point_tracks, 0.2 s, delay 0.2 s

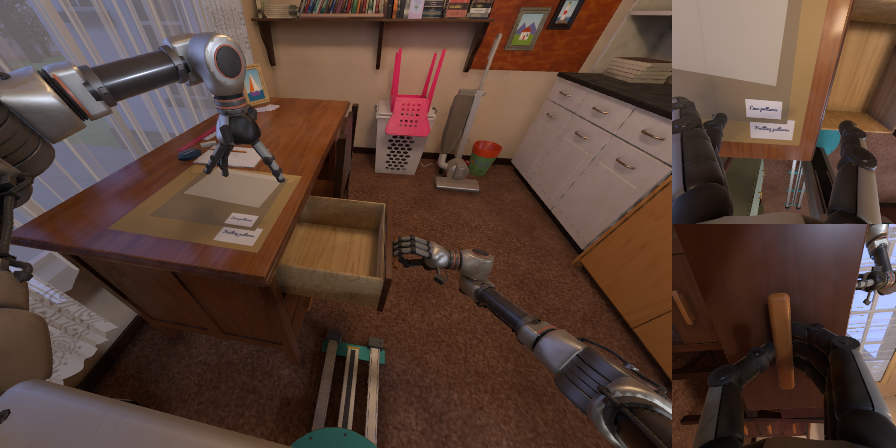R 189 88 705, -98 -13 14, 0 -73 -68, 14, tips 0 -17 144, 23 15 146, 0 15 146, -23 15 146. L -213 -126 570, 0 73 68, 98 13 -13, 126, tips 0 76 145, 23 -100 132, 0 -74 147, -23 -103 129. Base. Camera 612, 0 -73 -68
0: (436.0, 256.9, 0.689)
1: (394.7, 254.7, 0.717)
2: (396.7, 247.6, 0.694)
3: (0.000, -0.017, 0.144)
4: (0.023, 0.015, 0.146)
5: (0.000, 0.015, 0.146)
6: (-0.023, 0.015, 0.146)
10: (236.3, 123.5, 0.488)
11: (278.0, 175.5, 0.560)
12: (223.8, 170.0, 0.580)
13: (0.000, 0.076, 0.145)
14: (0.023, -0.100, 0.132)
15: (0.000, -0.074, 0.147)
16: (-0.023, -0.103, 0.129)
base: (0.000, 0.000, 0.000)

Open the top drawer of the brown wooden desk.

0: (435.9, 256.9, 0.688)
1: (394.6, 255.0, 0.717)
2: (396.7, 247.4, 0.693)
3: (0.000, -0.018, 0.144)
4: (0.023, 0.016, 0.146)
5: (0.000, 0.016, 0.146)
6: (-0.023, 0.016, 0.146)
10: (236.2, 123.6, 0.488)
11: (278.0, 175.5, 0.560)
12: (223.8, 170.0, 0.580)
14: (0.023, -0.102, 0.129)
